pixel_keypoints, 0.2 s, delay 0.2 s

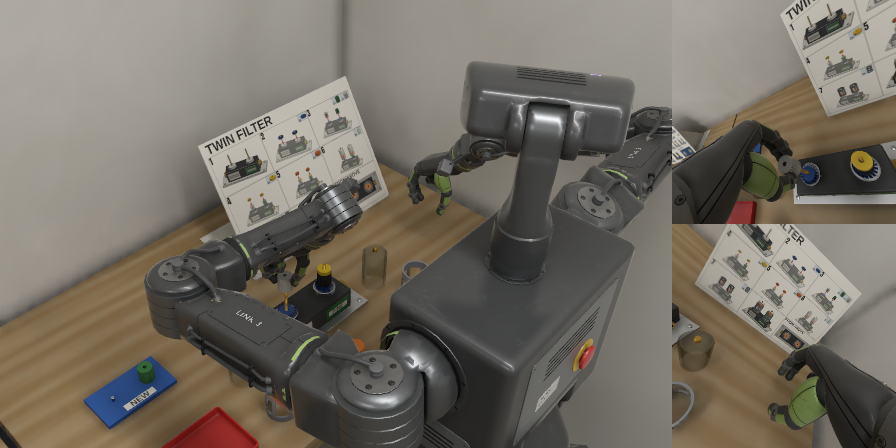R 193 -44 1517, -1 78 62, -71 -44 54, 42, tips 15 18 125, 23 75 125, 6 75 125, -10 40 66, -21 39 60. L -91 94 1304, -1 78 62, 92 26 -31, 20, tips 15 -28 124, 23 -64 125, 6 -64 125, -10 -42 56, -22 -42 51. Base. Camera 1862, 1 -78 -62

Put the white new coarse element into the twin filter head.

R597394500604478499579457501i500500500m500500500r500500500l500500500 L446502503455583504442577501t501488496i499507498m500506498r500501501l500500500 B500500500
